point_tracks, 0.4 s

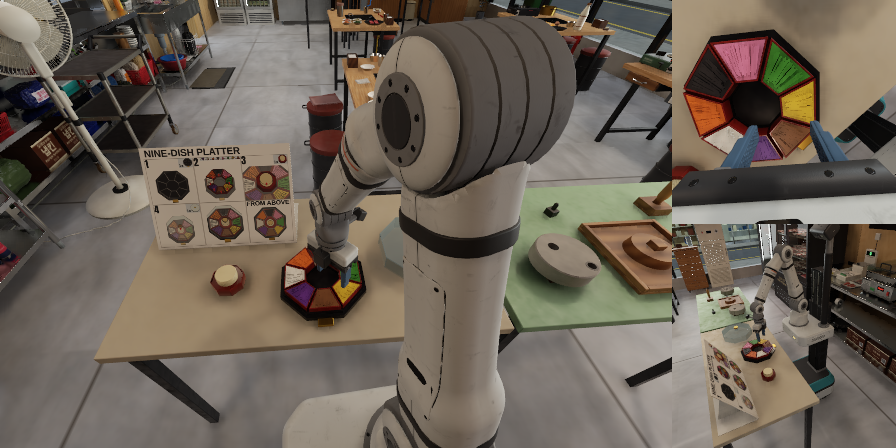R -8 122 710, 0 71 71, 76 45 -46, 65. Base. Camera 1486, 0 -71 -70
0: (331.0, 240.2, 0.625)
1: (318.9, 263.8, 0.729)
2: (345.3, 282.3, 0.690)
base: (0.000, 0.000, 0.000)

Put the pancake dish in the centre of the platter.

0: (290.2, 234.9, 0.631)
1: (283.6, 258.1, 0.738)
2: (309.0, 278.3, 0.694)
